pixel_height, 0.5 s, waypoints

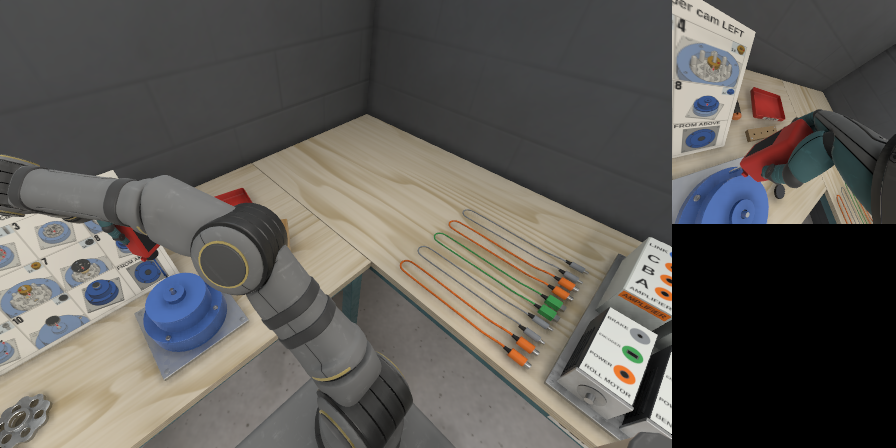R -395 422 398, 2 100 -2, 25 2 97, 36, tips 14 15 104, 20 63 105, 6 63 105. Base. Camera 670, 0 71 70, 100 0 0

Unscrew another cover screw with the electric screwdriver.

R108252245500500500485t502535487i499481495m499483494 B500500500
